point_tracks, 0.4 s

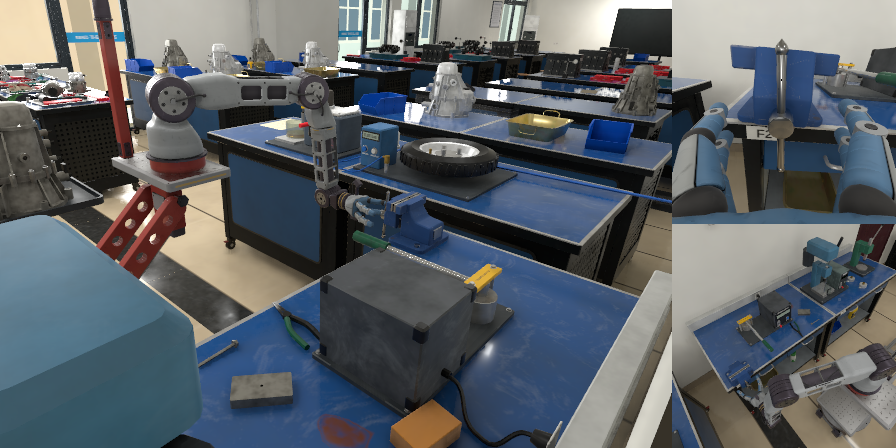R 157 -30 1508, 74 30 -61, -67 19 -72, 124, tips 18 -71 148, 18 69 149, -18 71 148, -18 -72 147. Camera 1456, 2 -91 -41
0: (355.1, 203.9, 1.581)
1: (395.5, 210.1, 1.560)
2: (369.3, 217.8, 1.456)
3: (0.018, -0.071, 0.148)
4: (0.018, 0.069, 0.149)
5: (-0.018, 0.071, 0.148)
6: (-0.018, -0.072, 0.147)

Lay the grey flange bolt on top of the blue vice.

0: (351.6, 202.7, 1.591)
1: (391.3, 209.0, 1.567)
2: (365.9, 216.3, 1.468)
3: (0.018, -0.063, 0.147)
4: (0.018, 0.068, 0.147)
5: (-0.018, 0.068, 0.147)
6: (-0.018, -0.068, 0.147)
